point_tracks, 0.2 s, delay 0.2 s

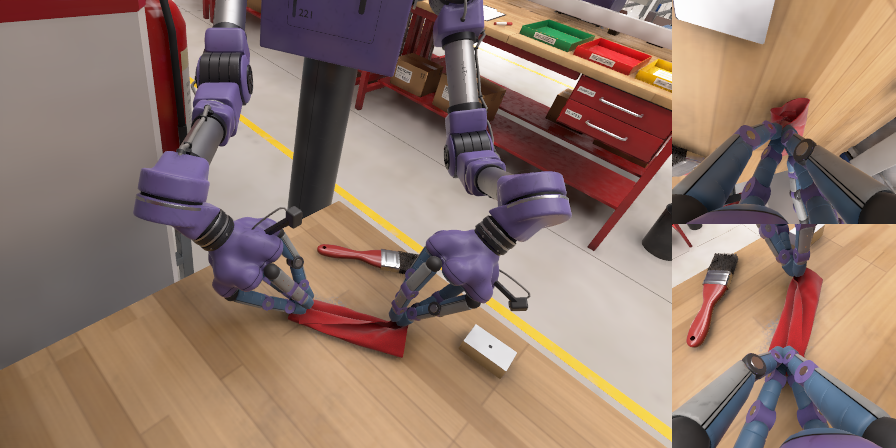R -62 124 715, 59 60 55, -56 79 -26, 1, tips 0 -10 183, 9 -1 183, 3 10 184, -6 1 182. L 114 149 713, -65 67 36, 36 68 -63, 0, tips 0 6 182, 12 -3 181, 0 -8 182, -11 -1 182. Camera 1506, 16 -74 -65
0: (248.3, 257.4, 0.649)
1: (301.8, 291.8, 0.718)
2: (294.6, 302.1, 0.712)
3: (0.000, -0.010, 0.183)
4: (0.009, -0.001, 0.183)
5: (0.003, 0.010, 0.184)
6: (-0.006, 0.001, 0.182)
10: (456.9, 266.2, 0.670)
11: (406.1, 316.8, 0.707)
12: (400.6, 307.1, 0.719)
13: (0.000, 0.006, 0.182)
14: (0.012, -0.003, 0.181)
15: (0.000, -0.008, 0.182)
16: (-0.011, -0.001, 0.182)

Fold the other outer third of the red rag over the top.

0: (248.2, 257.4, 0.649)
1: (301.7, 292.0, 0.717)
2: (294.7, 301.9, 0.712)
3: (0.000, 0.024, 0.159)
4: (-0.039, 0.000, 0.149)
5: (0.000, -0.037, 0.148)
6: (0.039, 0.000, 0.149)
10: (459.6, 264.5, 0.681)
11: (409.6, 316.5, 0.710)
12: (403.8, 307.2, 0.723)
13: (0.000, -0.027, 0.161)
14: (-0.031, 0.000, 0.149)
15: (0.000, 0.035, 0.148)
16: (0.031, 0.000, 0.147)
